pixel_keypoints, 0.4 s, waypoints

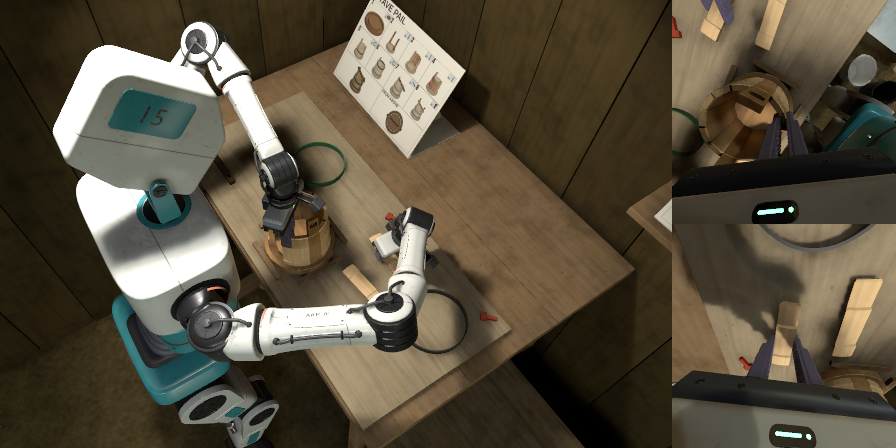R 129 71 1480, -17 28 95, -87 41 -27, 32. L -114 36 1376, -1 56 83, -31 79 -53, 11. Base. Camera 1299, 0 -56 -83

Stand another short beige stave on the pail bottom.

R562521495553536492547541498 L448479502448534499455512504 B500500500
